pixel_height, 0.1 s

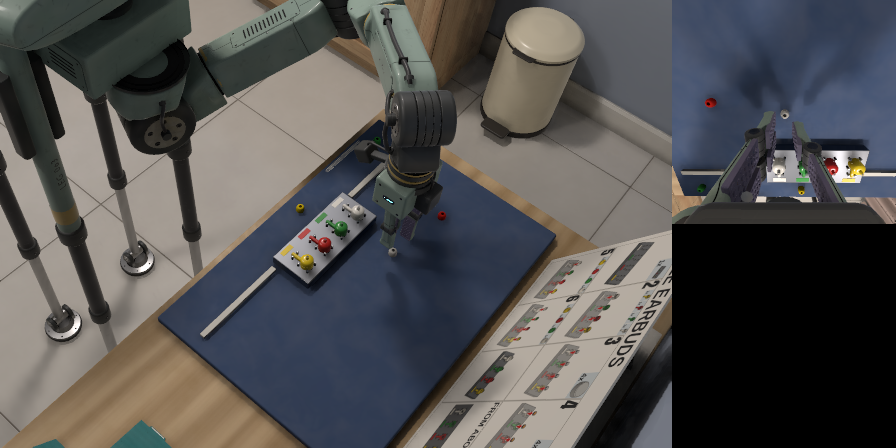R 161 939 645, 0 100 0, -63 0 -77, 20. Base. Camera 1006, 6 82 57, 100 -8 0

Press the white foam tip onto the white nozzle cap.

R395239050499500501500 B500500500
